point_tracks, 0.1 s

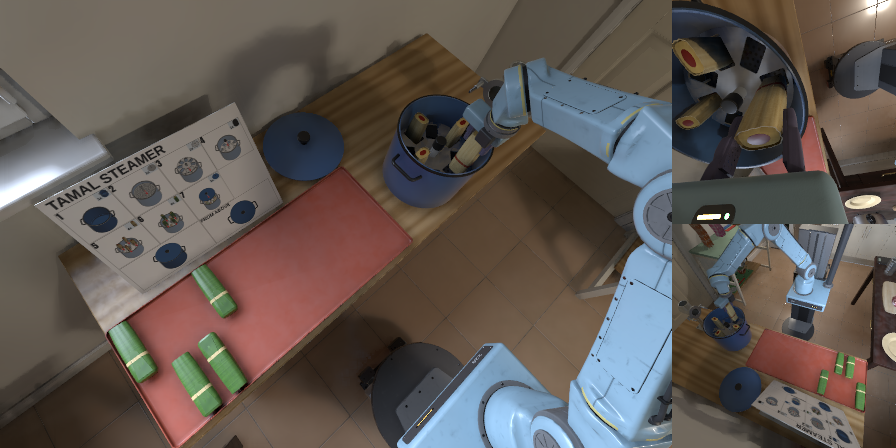R 341 -175 737, 4 31 95, 57 77 -28, 42. Base. Camera 1655, 8 -37 -93
0: (506.2, 114.8, 0.624)
1: (472.7, 138.4, 0.746)
2: (491.3, 157.3, 0.729)
base: (0.000, 0.000, 0.000)

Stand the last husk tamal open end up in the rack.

0: (503.8, 117.1, 0.631)
1: (472.6, 141.7, 0.752)
2: (488.1, 157.6, 0.737)
